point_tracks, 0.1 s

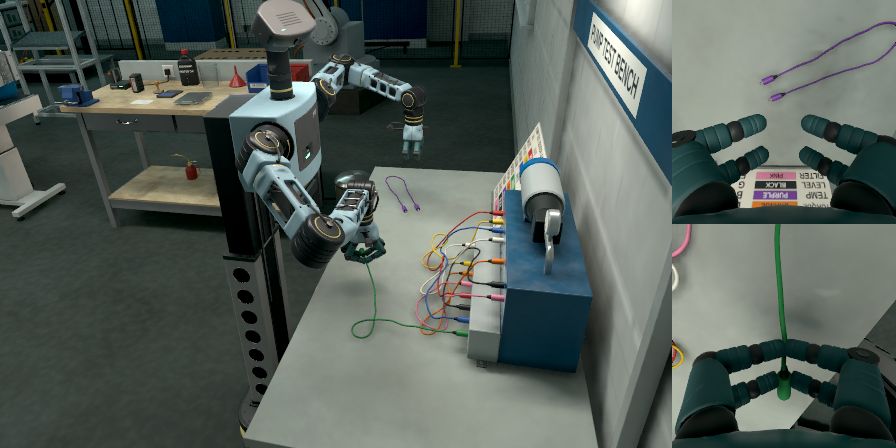R 81 108 1478, 7 87 49, -99 14 -10, 0, tips 19 -5 107, 19 6 108, -19 12 108, -19 -12 107. L 269 -224 1820, 6 86 50, 27 -50 83, 29, tips 19 22 109, 19 -23 109, -19 -23 109, -19 23 109. Base. Camera 917, -6 -86 -50
0: (361.7, 224.6, 1.419)
1: (367.1, 260.7, 1.479)
2: (360.2, 261.7, 1.477)
3: (0.019, -0.005, 0.107)
4: (0.019, 0.006, 0.108)
5: (-0.019, 0.012, 0.108)
6: (-0.019, -0.012, 0.107)
10: (412.6, 126.0, 1.760)
11: (413.1, 156.2, 1.840)
12: (411.1, 161.7, 1.799)
13: (0.019, 0.022, 0.109)
14: (0.019, -0.023, 0.109)
15: (-0.019, -0.023, 0.109)
16: (-0.019, 0.023, 0.109)
base: (0.000, 0.000, 0.000)

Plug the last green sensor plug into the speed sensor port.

0: (364.8, 218.7, 1.405)
1: (369.8, 255.5, 1.464)
2: (362.8, 256.5, 1.462)
3: (0.019, 0.007, 0.096)
4: (0.019, -0.012, 0.090)
5: (-0.019, -0.008, 0.090)
6: (-0.019, 0.008, 0.090)
10: (412.5, 126.0, 1.760)
11: (413.1, 156.1, 1.840)
12: (411.0, 161.7, 1.799)
15: (-0.019, -0.024, 0.110)
